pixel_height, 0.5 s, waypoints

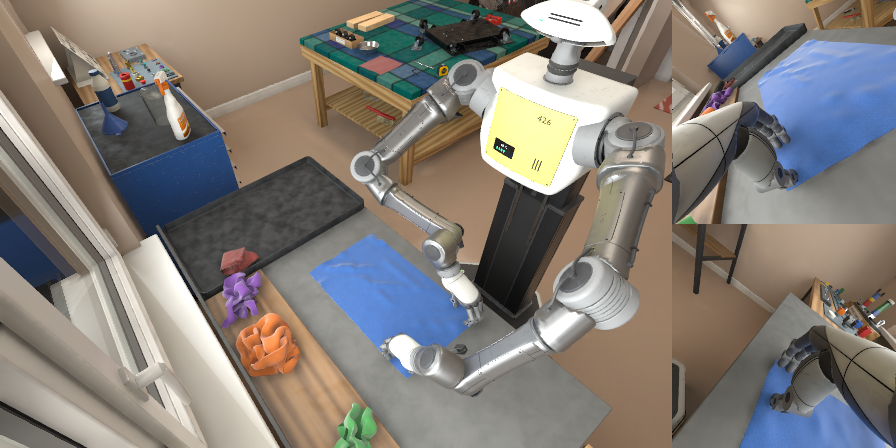R 313 1043 628, 3 100 -4, 59 -5 -81, 42, tips 14 21 134, 25 80 135, 7 80 135, -11 81 132. L 113 1043 479, -3 100 4, 59 5 -80, 42, tips 14 -21 134, 25 -80 136, 6 -80 135, -11 -81 131. Base. Camera 1061, -5 72 70, 100 7 0

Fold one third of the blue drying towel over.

R463310014500500500501t500500501m500500500 L402360013500500500501t500500500i500500500m500500500 B500500500
